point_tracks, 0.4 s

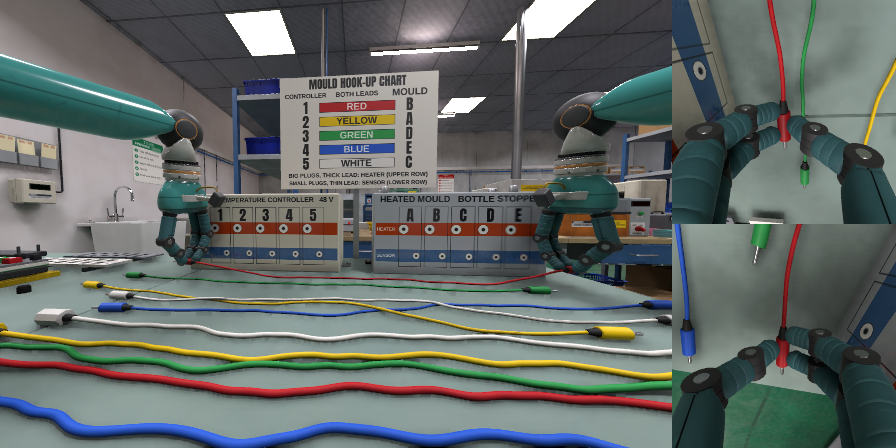R 402 66 384, 6 99 14, -28 -12 95, 4, tips 0 -12 145, 12 9 147, -12 9 147. L -296 63 446, -6 98 17, -22 15 -96, 4, tips 0 11 146, 12 -11 147, -12 -10 147. Base. Camera 128, 0 -100 -5
0: (576.0, 191.2, 0.367)
1: (578.9, 263.8, 0.373)
2: (560.7, 259.7, 0.396)
3: (0.000, -0.012, 0.145)
4: (0.012, 0.009, 0.147)
5: (-0.012, 0.009, 0.147)
10: (182.8, 193.9, 0.425)
11: (180.6, 256.3, 0.434)
12: (191.2, 252.8, 0.457)
13: (0.000, 0.011, 0.146)
14: (0.012, -0.011, 0.147)
15: (-0.012, -0.010, 0.147)
base: (0.000, 0.000, 0.000)

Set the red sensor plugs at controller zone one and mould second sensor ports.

0: (574.7, 188.4, 0.366)
1: (575.8, 260.8, 0.374)
2: (560.9, 257.6, 0.393)
3: (0.000, -0.007, 0.143)
4: (0.012, 0.005, 0.145)
5: (-0.012, 0.005, 0.145)
10: (183.0, 191.6, 0.424)
11: (181.9, 254.0, 0.435)
12: (190.7, 251.2, 0.454)
13: (0.000, 0.005, 0.143)
14: (0.012, -0.006, 0.145)
15: (-0.012, -0.007, 0.145)
